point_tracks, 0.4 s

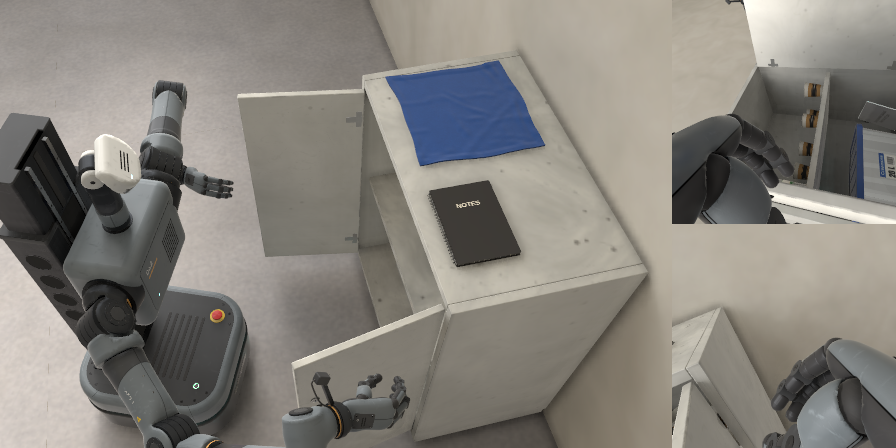R 100 314 1283, 29 -32 90, 94 26 -21, 21, tips 17 28 123, 25 66 125, 6 66 124, -14 66 121. L -361 -111 2119, 89 11 44, -39 -28 88, 44, tips 17 -16 124, 26 -77 125, 6 -77 124, -15 -77 121. Camera 2112, 0 -58 -82
0: (371.3, 417.2, 1.175)
1: (375.8, 378.3, 1.287)
2: (395.5, 384.7, 1.279)
3: (0.017, 0.028, 0.123)
4: (0.025, 0.066, 0.125)
5: (0.006, 0.066, 0.124)
6: (-0.014, 0.066, 0.121)
10: (188.3, 184.0, 2.066)
11: (222.3, 186.9, 2.147)
12: (227.0, 191.5, 2.091)
13: (0.017, -0.016, 0.124)
14: (0.026, -0.077, 0.125)
15: (0.006, -0.077, 0.124)
16: (-0.015, -0.077, 0.121)

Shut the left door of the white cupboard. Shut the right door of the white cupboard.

0: (378.0, 411.8, 1.187)
1: (379.5, 373.6, 1.300)
2: (399.1, 379.1, 1.293)
4: (0.025, 0.065, 0.125)
6: (-0.015, 0.066, 0.121)
10: (209.6, 172.8, 2.129)
11: (243.3, 180.0, 2.198)
12: (245.4, 185.9, 2.140)
15: (0.006, -0.078, 0.124)
16: (-0.015, -0.077, 0.120)
